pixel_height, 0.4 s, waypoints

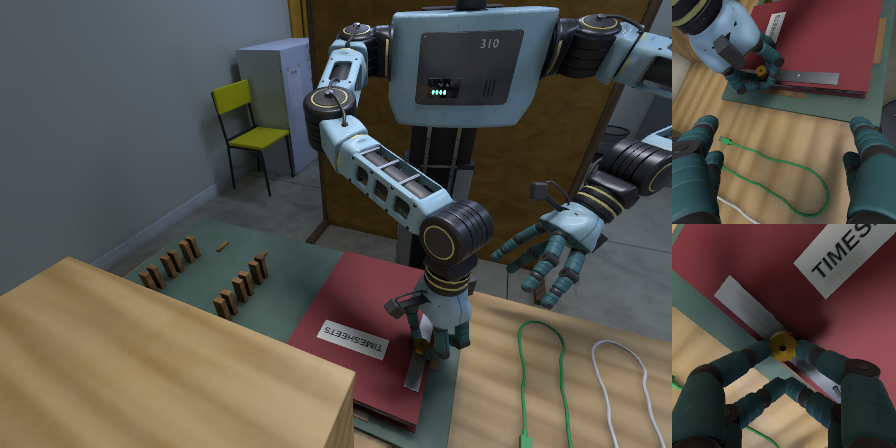R 138 464 322, 0 100 0, -36 0 93, 18, tips 18 -18 130, 19 16 130, -19 6 126, -19 -5 126. L 284 380 380, -64 73 -21, 12 37 92, 112, tips 18 66 131, 19 -66 131, -19 -67 131, -19 66 131. Base. Camera 519, -3 57 82, 100 5 0

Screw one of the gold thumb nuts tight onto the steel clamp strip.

R431350055499624501485t500518492i500475487m500488494r500513493 L520274139500500500500t500500500i500500500m500500500r500500500 B500500500
